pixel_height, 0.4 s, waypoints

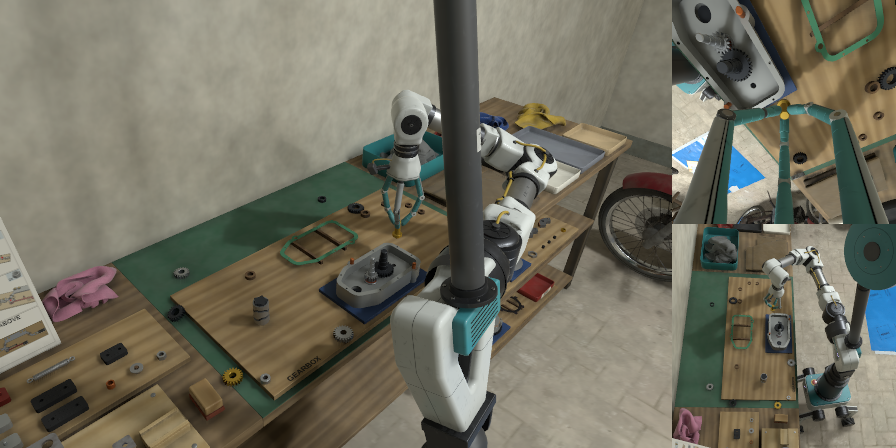R 185 744 1112, 2 100 3, 27 -3 96, 10, tips 0 -10 199, 10 6 199, -10 7 199. Base. Camera 872, 2 56 83, 100 -3 0

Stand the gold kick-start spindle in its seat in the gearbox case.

R397232128496500503490t500509497i486492494m514492494 B500500500
